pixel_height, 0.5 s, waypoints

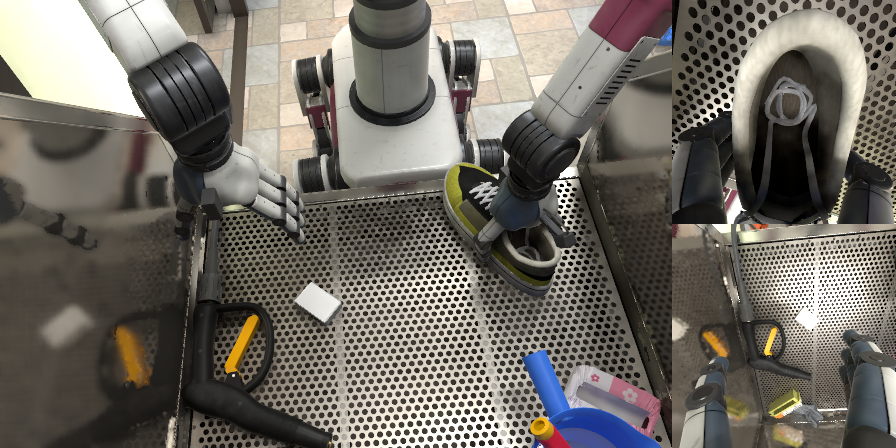R -185 606 395, 0 100 0, 100 0 5, 126, tips 0 -75 145, 23 74 147, 0 74 147, -23 74 147. L 197 819 477, 0 100 0, -90 0 -43, 79, tips 0 53 145, 23 -41 147, 0 -44 147, -23 -47 147. Camera 986, -9 84 54, 99 10 0

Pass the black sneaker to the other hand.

R329191367485491498500t500500500i500500500m500500500r500500500 L499230231500507500485t500467496i500517498m500520498r500519499
